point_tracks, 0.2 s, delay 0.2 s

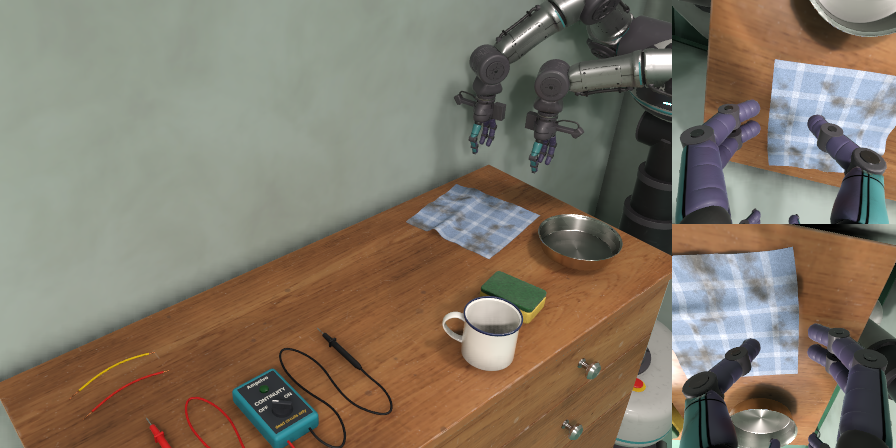R 294 -161 1419, 2 82 57, 62 -46 64, 30, tips 0 -21 96, 8 20 97, -8 20 97. L 395 -118 1353, 2 82 57, -62 46 -63, 30, tips 0 21 96, 8 -20 97, -8 -20 97. Camera 1559, 0 -83 -56
0: (485.5, 88.9, 1.350)
1: (473.5, 148.5, 1.404)
2: (485.4, 138.9, 1.435)
3: (0.000, -0.021, 0.096)
4: (0.008, 0.020, 0.097)
5: (-0.008, 0.020, 0.097)
10: (548.0, 105.6, 1.285)
11: (532.9, 167.6, 1.337)
12: (544.1, 157.2, 1.369)
13: (0.000, 0.021, 0.096)
14: (0.008, -0.020, 0.097)
15: (-0.008, -0.020, 0.097)

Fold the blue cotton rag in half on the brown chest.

0: (483.6, 105.9, 1.371)
1: (471.7, 164.1, 1.424)
2: (483.6, 154.2, 1.456)
4: (0.008, 0.021, 0.097)
5: (-0.008, 0.021, 0.097)
10: (544.6, 123.1, 1.305)
11: (529.8, 183.4, 1.358)
12: (540.9, 172.9, 1.389)
15: (-0.008, -0.019, 0.097)
